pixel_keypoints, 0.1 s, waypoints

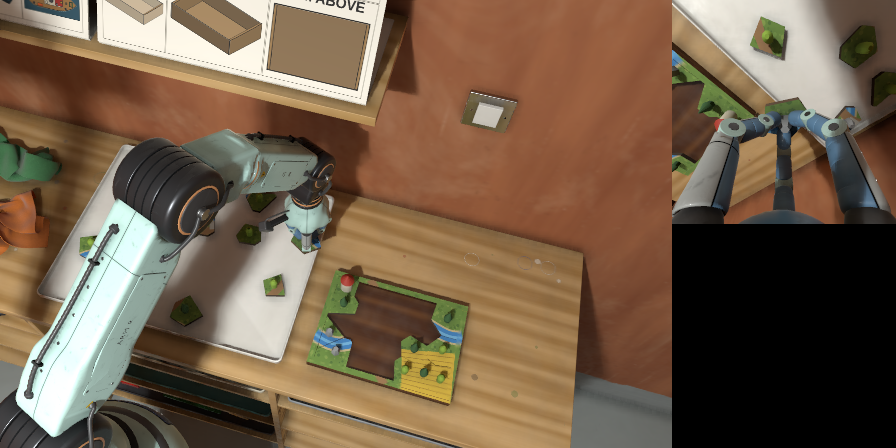R -62 27 1255, -5 52 85, -2 -86 52, 12, tips 0 -13 147, 12 7 147, -13 7 146. Base. Camera 1200, 4 -52 -85

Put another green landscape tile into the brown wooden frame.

R492491488490543491491530487t500515492i479488487m518490489 B500500500
